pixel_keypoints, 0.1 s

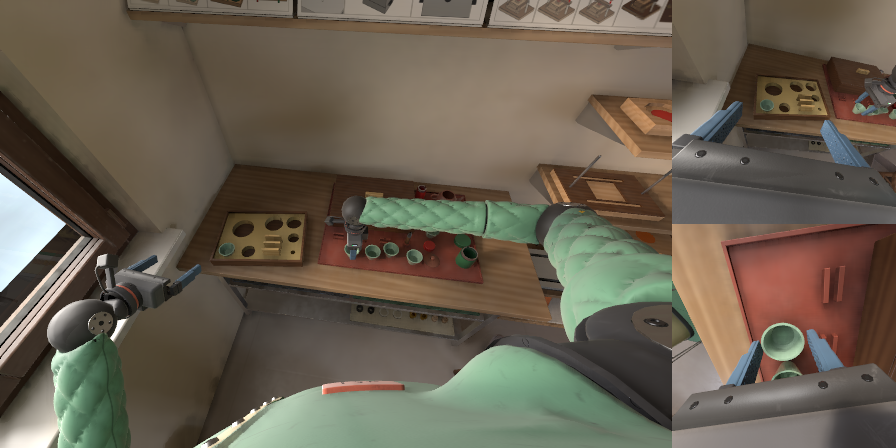R 60 87 967, 0 61 79, 2 -79 61, 62. L -395 101 654, 19 -36 91, 98 18 -13, 110. Base. Head -13 52. Camera 866, 0 -61 -79

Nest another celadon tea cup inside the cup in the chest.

R518505500516547503516522496 L295604500362568500315553500 E501500
